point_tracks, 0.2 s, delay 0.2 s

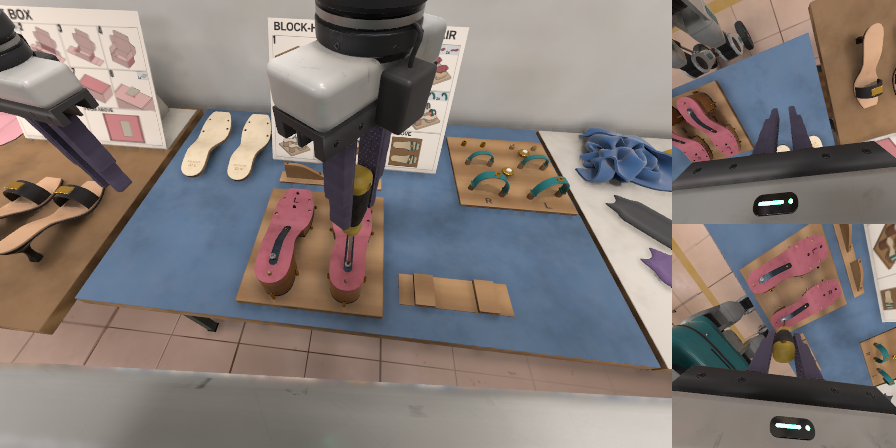R 20 -21 297, 0 58 82, 68 -60 42, 33. L -343 -69 397, 0 57 82, -95 -25 17, 19. Head 3 55. Camera 466, 0 -58 -82
0: (360.3, 105.0, 0.199)
1: (336.7, 218.0, 0.286)
2: (366.6, 191.8, 0.308)
10: (37.4, 103.6, 0.299)
11: (100.6, 175.3, 0.401)
12: (121.0, 181.0, 0.394)
head: (0.048, 0.958)

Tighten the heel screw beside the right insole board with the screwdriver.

0: (361.3, 109.9, 0.203)
1: (344.8, 209.0, 0.299)
2: (360.9, 204.3, 0.303)
10: (37.9, 103.6, 0.300)
11: (100.8, 175.3, 0.401)
12: (121.2, 180.9, 0.394)
